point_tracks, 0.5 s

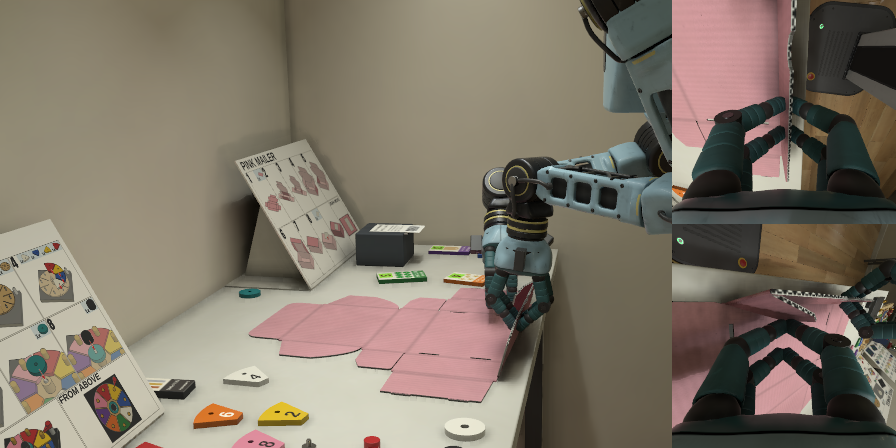R 283 129 1422, -9 86 -50, -16 -51 -85, 0, tips 19 -2 130, 19 7 131, -19 3 131, -19 -6 131. L 278 148 1280, -6 97 23, 93 14 -34, 0, tips 18 9 127, 19 -4 126, -19 -4 126, -19 9 128. Base. Camera 1263, -4 -98 -20
0: (499.6, 237.3, 1.482)
1: (500.2, 300.8, 1.431)
2: (500.3, 295.8, 1.414)
3: (0.019, -0.002, 0.130)
4: (0.019, 0.007, 0.131)
5: (-0.019, 0.003, 0.131)
6: (-0.019, -0.006, 0.131)
10: (524.1, 243.9, 1.252)
11: (522.0, 320.2, 1.277)
12: (509.0, 317.9, 1.284)
13: (0.018, 0.009, 0.127)
14: (0.019, -0.004, 0.126)
15: (-0.019, -0.004, 0.126)
16: (-0.019, 0.009, 0.128)
base: (0.000, 0.000, 0.000)

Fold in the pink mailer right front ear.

0: (500.6, 238.3, 1.475)
1: (502.0, 302.1, 1.424)
2: (502.3, 297.1, 1.407)
3: (0.019, 0.020, 0.114)
4: (0.019, -0.028, 0.104)
5: (-0.019, -0.031, 0.102)
6: (-0.019, 0.029, 0.103)
10: (523.5, 246.4, 1.253)
11: (521.6, 322.6, 1.278)
12: (508.5, 320.3, 1.285)
13: (0.018, -0.007, 0.119)
14: (0.019, 0.018, 0.111)
15: (-0.019, 0.017, 0.113)
16: (-0.019, -0.018, 0.109)
